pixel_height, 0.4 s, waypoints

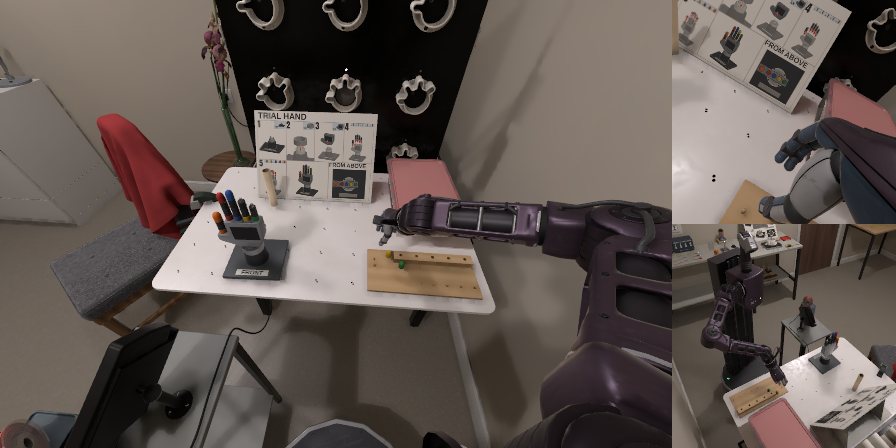R 121 506 448, -25 97 2, 9 0 100, 35, tips 13 16 105, 20 63 105, 5 63 105, -8 33 55, -18 33 50. Base. Head -14 46. Camera 613, 0 72 70, 100 0 0

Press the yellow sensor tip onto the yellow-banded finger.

R394246054501505503501t500500500i500500500m500500500r500500500l500500499 B500500500
